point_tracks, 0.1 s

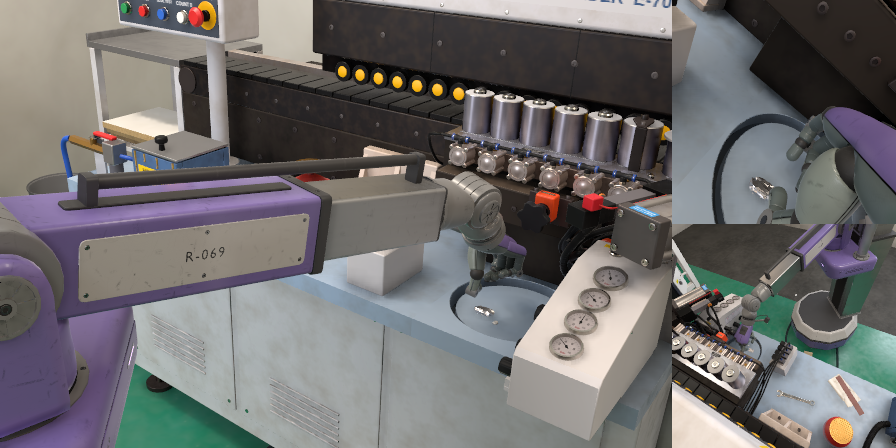R 250 109 1221, -2 91 42, 62 -31 72, 14, tips 17 25 104, 17 71 105, 7 37 86, -8 31 78, -18 32 70. Camera 669, 2 -91 -41
0: (491.6, 222.8, 1.171)
1: (478.9, 291.7, 1.209)
2: (488.6, 283.9, 1.233)
3: (0.017, 0.025, 0.104)
4: (0.017, 0.071, 0.105)
5: (0.007, 0.037, 0.086)
6: (-0.008, 0.031, 0.078)
7: (-0.018, 0.032, 0.070)

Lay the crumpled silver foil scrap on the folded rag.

0: (491.7, 235.0, 1.177)
1: (480.1, 303.4, 1.215)
2: (489.1, 295.1, 1.240)
4: (0.017, 0.071, 0.106)
5: (0.006, 0.036, 0.087)
7: (-0.018, 0.033, 0.070)
